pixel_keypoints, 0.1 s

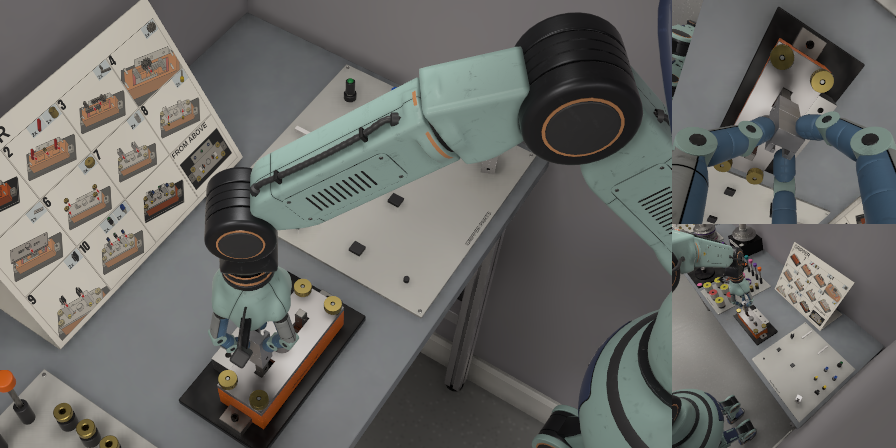R -96 138 1142, 0 58 81, -83 -45 32, 21, tips 0 -17 146, 17 9 146, -17 10 146. Base. Camera 1153, 0 -58 -81

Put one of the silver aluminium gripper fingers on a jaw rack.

R414592503430676504413661500t500504498i490498496m509497497 B500500500
